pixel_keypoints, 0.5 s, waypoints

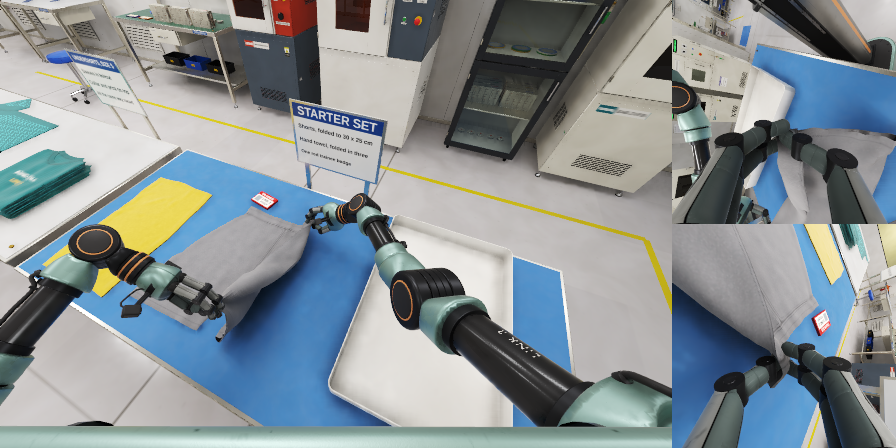R -82 -8 858, -68 13 72, -30 -95 -11, 0, tips 0 -6 146, 12 5 147, -12 5 148. L -255 180 525, 77 58 26, -61 56 56, 0, tips 0 4 142, 12 -2 143, -12 -7 145. Base. Head 0 50. Camera 756, 0 -64 -77

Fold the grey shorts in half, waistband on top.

R500487498t500525486i500482491m500480490 L324582497t500486493i500509496m500515493 B505511500
